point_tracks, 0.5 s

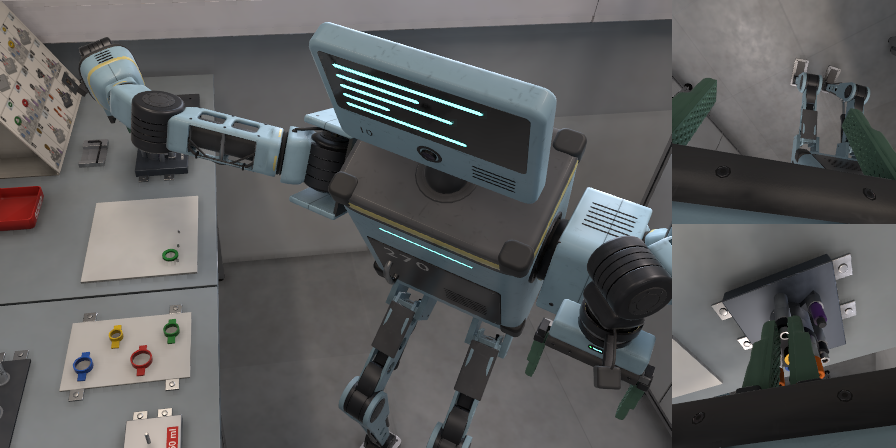R -478 -218 1529, 18 71 68, -3 -69 72, 9. L 318 215 838, -3 75 66, -85 -37 38, 110. Base. Camera 951, 3 -75 -66
0: (116.3, 90.5, 1.447)
1: (135.7, 136.4, 1.519)
2: (138.0, 129.3, 1.540)
10: (604.0, 327.5, 0.758)
11: (528.3, 363.1, 0.863)
12: (625.9, 409.1, 0.813)
base: (0.000, 0.000, 0.000)

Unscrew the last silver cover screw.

0: (116.3, 90.5, 1.445)
1: (139.1, 137.2, 1.511)
2: (134.7, 129.0, 1.542)
10: (603.9, 327.5, 0.759)
11: (528.2, 363.1, 0.863)
12: (625.8, 409.2, 0.814)
